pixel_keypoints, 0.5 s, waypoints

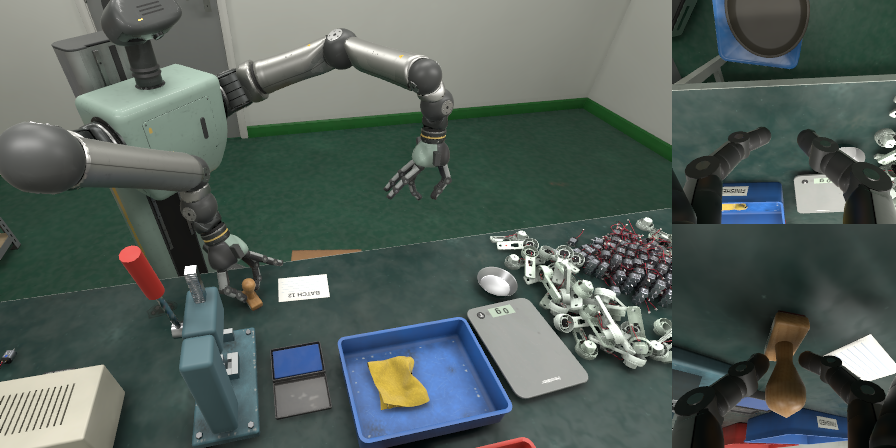R -211 159 913, 37 84 39, 55 -54 64, 25, tips 0 -22 145, 23 103 129, 0 21 146, -23 100 132. L 241 -80 1007, 2 86 51, 100 -5 5, 22, tips 0 21 145, 23 -102 129, 0 -19 147, -23 -102 129. Camera 759, 0 -76 -65

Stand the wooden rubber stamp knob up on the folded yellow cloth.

R388536500409602506416592494t500509500i500500500m500493500r500503497 L594389500t500501500i500500500m500500500r500500500
